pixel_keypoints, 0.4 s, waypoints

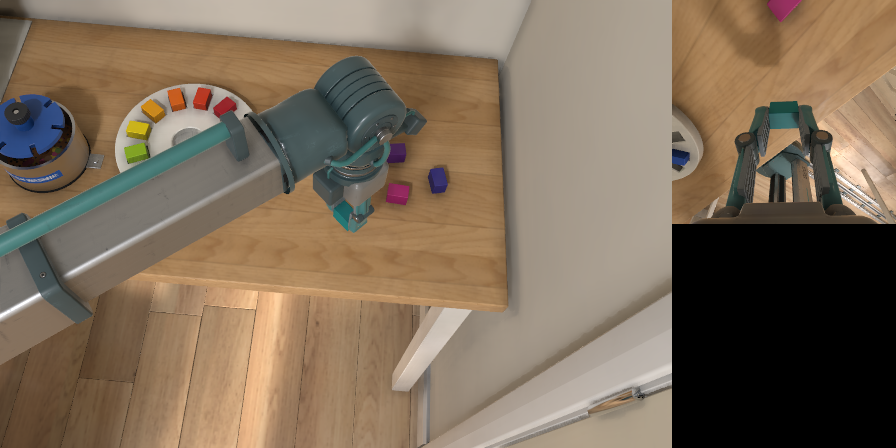R 14 -19 805, -3 43 90, 66 69 -30, 29. Base. Camera 801, 4 -43 -90

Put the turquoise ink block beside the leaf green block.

R402364515409420514415459511 B500500500
